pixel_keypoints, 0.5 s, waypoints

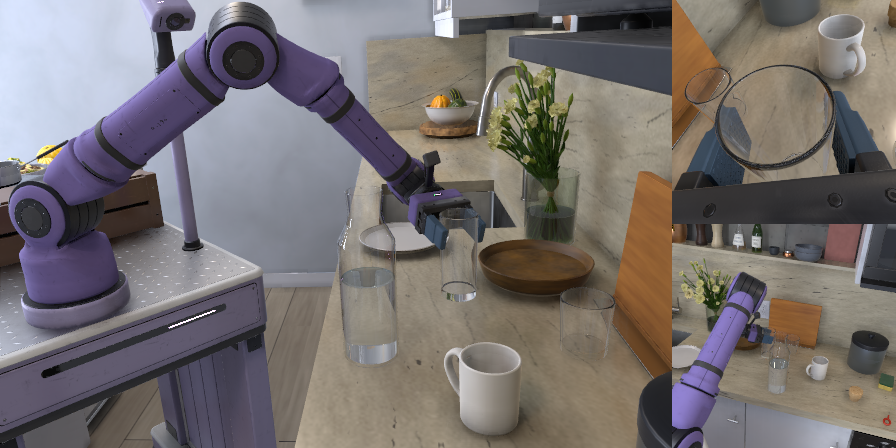R 209 16 977, 34 52 -78, -94 16 -30, 62. Camera 511, -6 -95 -31

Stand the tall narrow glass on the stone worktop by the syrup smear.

R537456574597483624578499601
